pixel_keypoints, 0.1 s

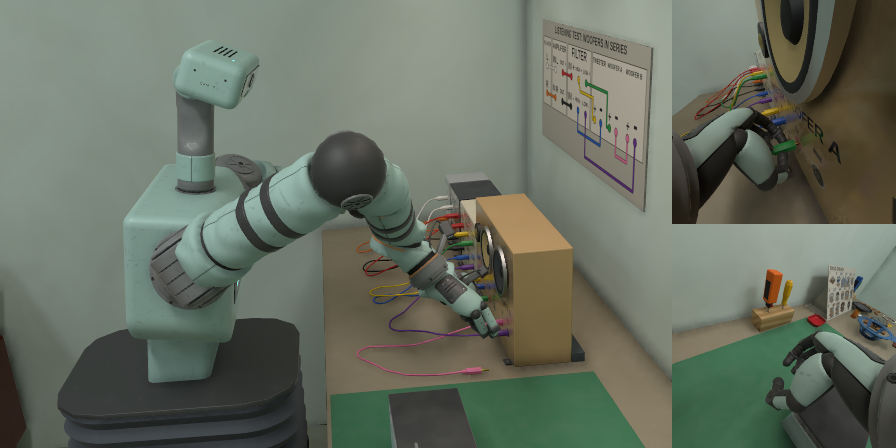R 230 167 1186, 45 72 53, 47 31 -83, 12, tips 14 23 90, 14 56 92, 5 37 62. L 316 167 1628, 68 63 38, 8 45 -89, 2, tips 8 -29 88, 15 -50 92, 6 -38 53. Base. Camera 1562, -9 -94 -33

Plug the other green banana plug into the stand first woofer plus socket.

R617580500638650502653665498t500500500i500500500m500500500 L607564500643620498640609502t500503500i500498500m500500500
